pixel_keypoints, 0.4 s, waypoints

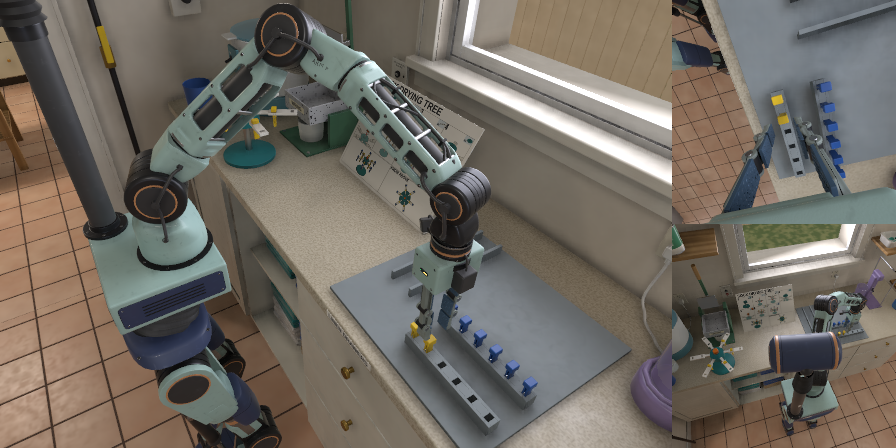R 179 178 847, 0 78 63, 86 -32 40, 36. Base. Camera 793, 0 -78 -63

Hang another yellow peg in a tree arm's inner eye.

R603597532582673530605654529 B500500500
